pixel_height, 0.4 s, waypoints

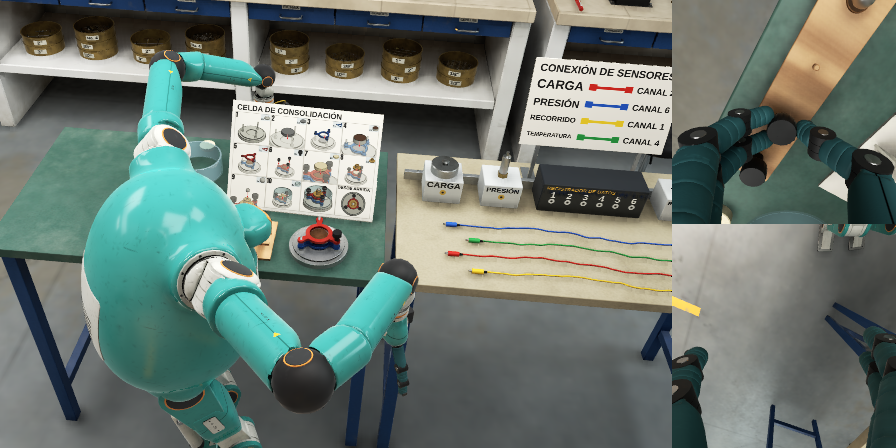R 144 1099 838, 0 100 0, -42 0 91, 126, tips 0 -75 146, 12 74 147, -12 74 147. L -172 1224 1761, 0 100 1, 42 1 -91, 17, tips 0 18 145, 12 -16 147, -12 -16 146. Base. Camera 1260, 3 66 75, 100 -4 0

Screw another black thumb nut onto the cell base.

Ri500500500m500500500 L264140045500500500485t500493498i500506498m500503499 B500500500
